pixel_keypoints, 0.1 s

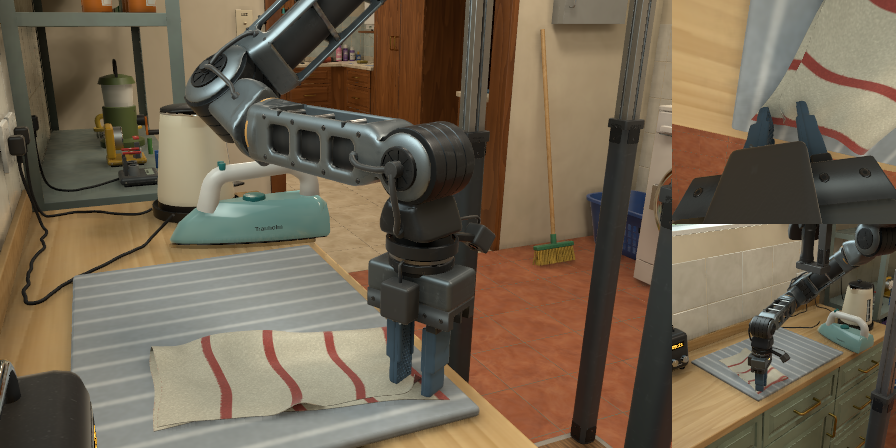R 83 156 641, 0 95 30, -76 -19 62, 28. Camera 370, 0 -95 -30

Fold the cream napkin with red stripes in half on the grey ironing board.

R584560499588726513572716486
